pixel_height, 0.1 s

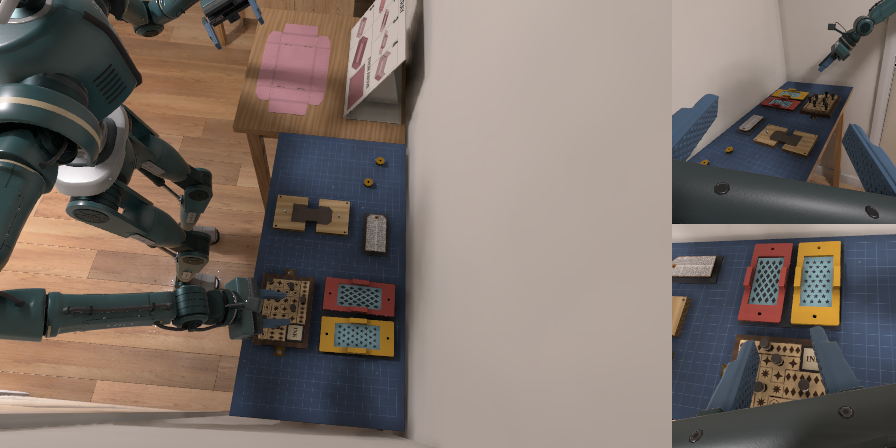R -72 842 195, 70 69 15, 21 0 -98, 46. L -203 684 837, 42 7 -91, -86 34 -37, 110. Base. Camera 1016, 5 90 43, 100 -5 0

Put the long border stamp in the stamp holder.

done
